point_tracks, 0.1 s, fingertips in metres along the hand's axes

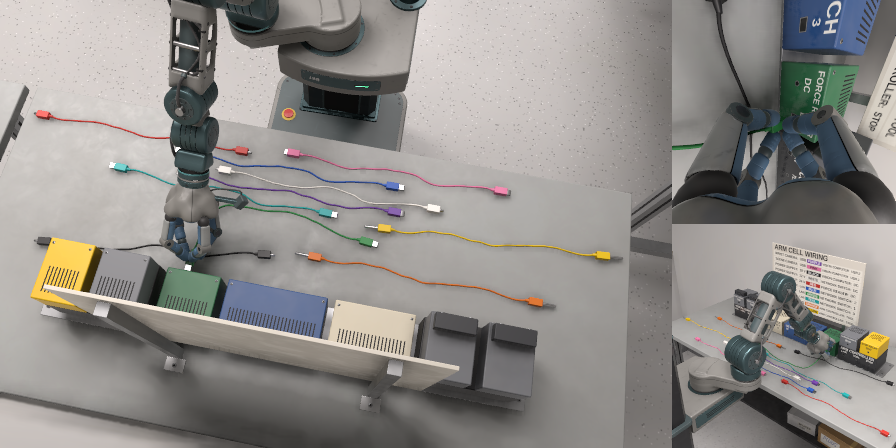R -299 62 1238, -14 89 43, -75 19 -64, 12, tips 0 -21 157, 10 0 151, 0 10 151, -20 0 156. Base. Camera 1248, 1 -34 -94
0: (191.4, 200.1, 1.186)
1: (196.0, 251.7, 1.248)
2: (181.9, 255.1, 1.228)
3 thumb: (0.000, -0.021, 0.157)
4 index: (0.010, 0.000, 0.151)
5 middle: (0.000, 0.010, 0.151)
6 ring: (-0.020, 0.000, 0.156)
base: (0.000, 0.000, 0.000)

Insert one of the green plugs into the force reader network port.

0: (190.5, 202.6, 1.185)
1: (192.6, 254.8, 1.242)
2: (183.8, 256.9, 1.230)
3 thumb: (0.000, -0.011, 0.153)
4 index: (0.006, 0.000, 0.149)
5 middle: (0.000, 0.006, 0.149)
6 ring: (-0.003, 0.001, 0.147)
